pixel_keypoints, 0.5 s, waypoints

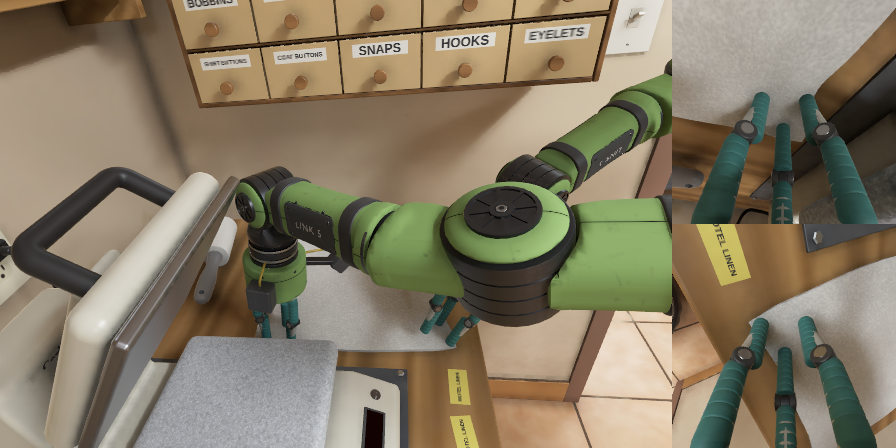R 150 147 576, -34 82 45, -92 -18 -36, 31. L -83 160 609, -1 84 54, 73 38 -57, 31. Camera 1363, -11 -82 -56

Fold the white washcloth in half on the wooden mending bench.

R644557508616656506589653509 L440569507456672508436648504
